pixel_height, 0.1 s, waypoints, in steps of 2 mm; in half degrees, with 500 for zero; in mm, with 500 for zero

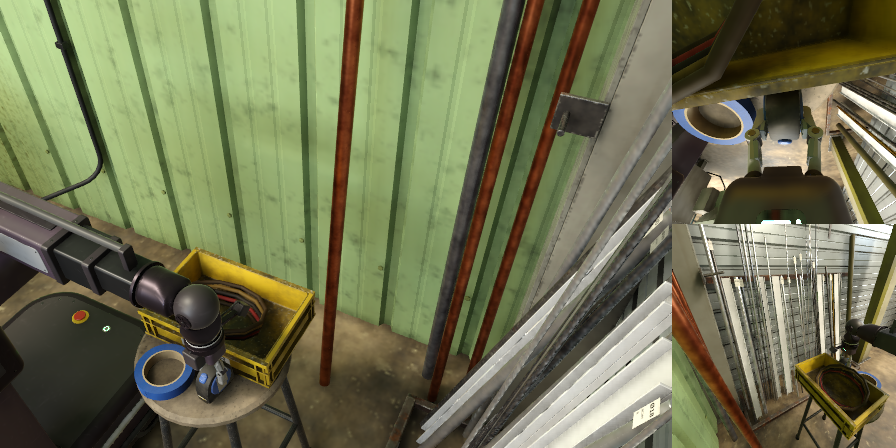R -220 925 577, 0 100 0, 84 0 -54, 32. Camera 1611, 1 68 73, 100 -1 0

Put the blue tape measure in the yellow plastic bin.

R211366351500500500468
